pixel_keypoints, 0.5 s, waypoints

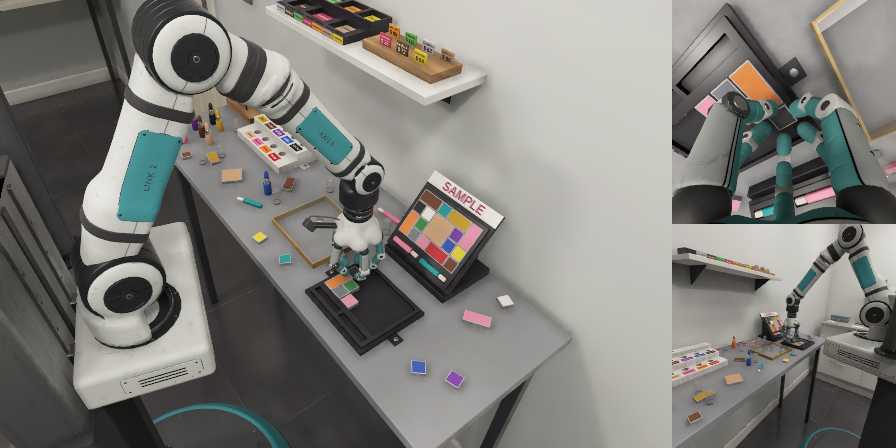R 41 93 1079, -2 75 66, 82 -37 44, 31, tips 0 -24 146, 22 -7 146, 14 19 147, -13 19 146, -22 -7 147. Base. Camera 826, 0 -74 -67

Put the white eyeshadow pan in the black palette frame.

R535489467522564465541544473t500497500i503499500m501502500r498503500l497499500
